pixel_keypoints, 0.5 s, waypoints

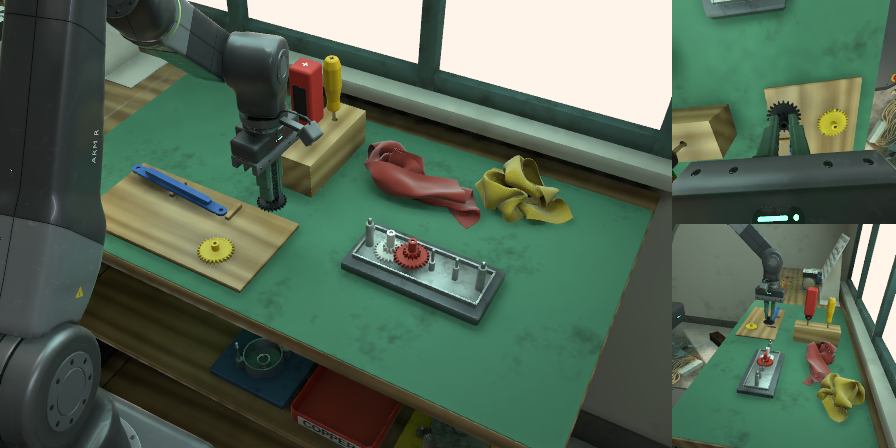R -102 -55 1129, 1 73 68, -53 58 -62, 12. Base. Camera 826, -1 -73 -68

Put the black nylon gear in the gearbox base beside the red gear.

R528347424530443426523454432 B500500500
